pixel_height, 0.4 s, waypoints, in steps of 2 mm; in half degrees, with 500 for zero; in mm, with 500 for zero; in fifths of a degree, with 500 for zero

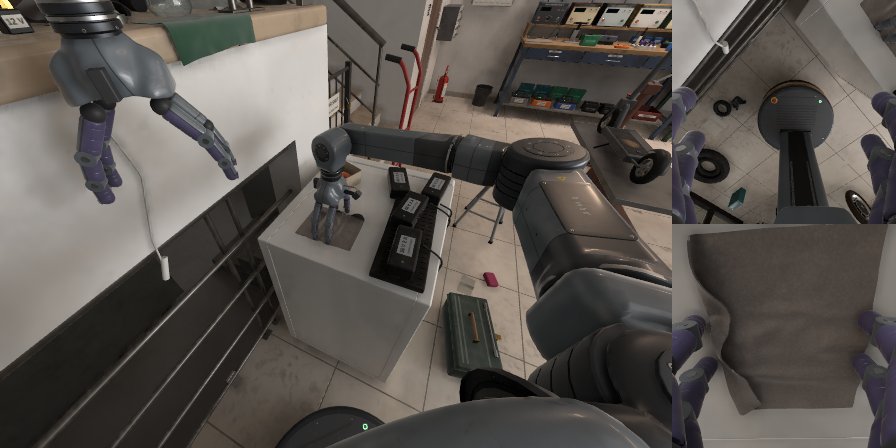R -13 563 577, 0 100 0, -42 0 -91, 136, tips 22 -79 178, 22 76 179, -22 77 178, -22 -78 179. L -261 216 329, 0 100 0, 94 0 34, 151, tips 22 88 176, 22 -88 176, -22 -88 176, -22 88 176. Head -20 45. Camera 1432, 0 71 71, 100 0 0

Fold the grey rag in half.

R329224434499500500515t500490497i500517494m500513497r500490497 L171173608 E505498
